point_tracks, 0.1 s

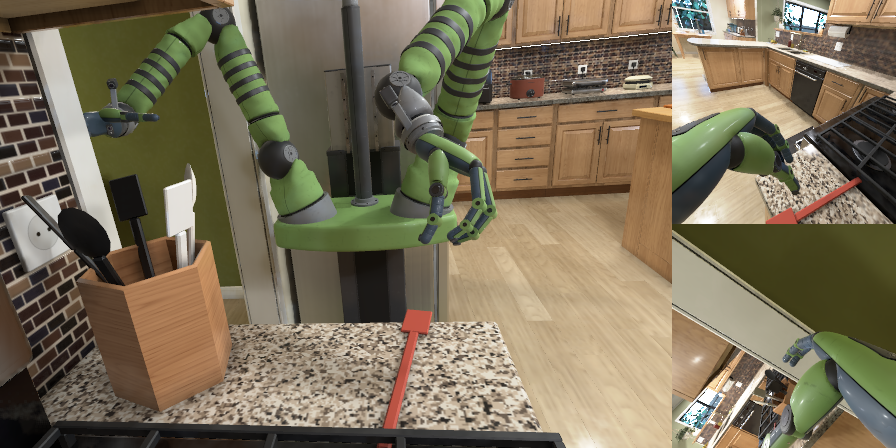R -419 -196 804, 79 18 -58, -61 34 -72, 118, tips 15 -28 141, 23 110 144, 6 110 144. L 144 12 566, -21 96 -21, -88 -9 46, 23, tips 15 -21 148, 23 -58 142, 6 -61 142. Camera 370, -9 -94 -34
0: (91.9, 120.1, 0.874)
1: (152.5, 116.7, 0.854)
2: (82.7, 128.7, 0.755)
3: (0.015, -0.028, 0.141)
4: (0.023, 0.110, 0.144)
5: (0.006, 0.110, 0.144)
10: (452.9, 151.1, 0.591)
11: (424.5, 230.2, 0.576)
12: (456.3, 233.3, 0.556)
13: (0.015, -0.021, 0.148)
14: (0.023, -0.058, 0.142)
15: (0.006, -0.061, 0.142)

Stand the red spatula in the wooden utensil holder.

0: (92.0, 120.0, 0.874)
1: (152.6, 116.6, 0.854)
2: (82.8, 128.6, 0.755)
10: (438.3, 169.7, 0.573)
11: (411.7, 253.7, 0.577)
12: (444.8, 258.1, 0.559)
13: (0.015, -0.018, 0.147)
14: (0.024, -0.064, 0.144)
15: (0.006, -0.064, 0.143)
